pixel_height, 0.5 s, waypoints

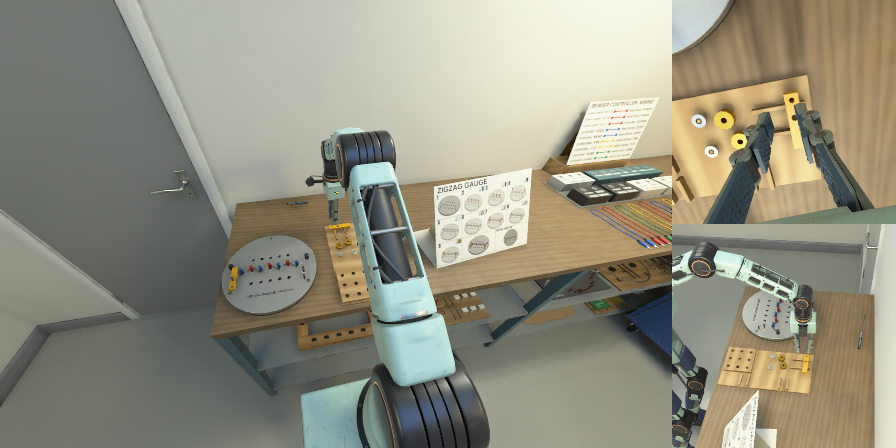R -11 611 681, 0 100 -1, -26 0 97, 28. Base. Camera 694, 0 69 72, 100 0 0

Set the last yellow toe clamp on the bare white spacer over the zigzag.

R337219056501508500500 B500500500
